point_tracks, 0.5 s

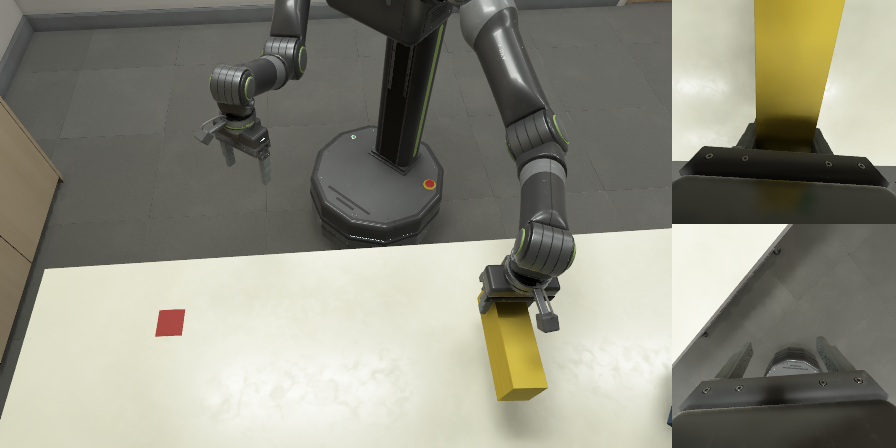R -193 -121 1024, 0 65 76, -83 -43 36, 92. L 299 149 845, 0 54 84, -100 1 -1, 54. Camera 1666, 0 -54 -84
0: (238.7, 123.3, 0.933)
1: (266.9, 177.9, 1.004)
2: (227.9, 158.3, 1.045)
10: (522.4, 275.7, 0.745)
11: (479.9, 305.8, 0.845)
12: (520.6, 305.1, 0.846)

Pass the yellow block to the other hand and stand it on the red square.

0: (238.0, 121.2, 0.932)
1: (266.9, 176.5, 1.000)
2: (226.8, 159.0, 1.040)
10: (513.2, 273.6, 0.745)
11: (474.4, 302.6, 0.847)
12: (510.2, 305.3, 0.844)
